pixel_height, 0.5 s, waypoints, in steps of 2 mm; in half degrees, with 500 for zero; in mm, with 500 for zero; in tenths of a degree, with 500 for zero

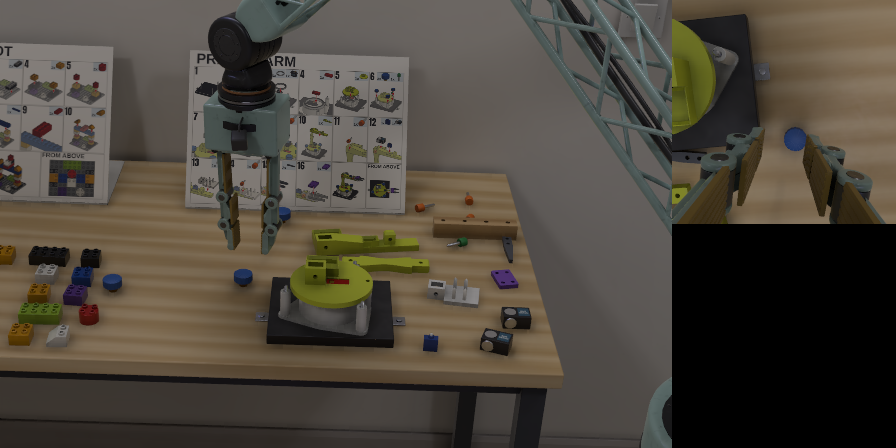R -109 908 1613, 2 100 -2, -97 3 24, 45. Base. Camera 1813, 2 48 88, 100 -4 0

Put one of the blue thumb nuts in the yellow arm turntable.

R242254430502503503500 B500500500
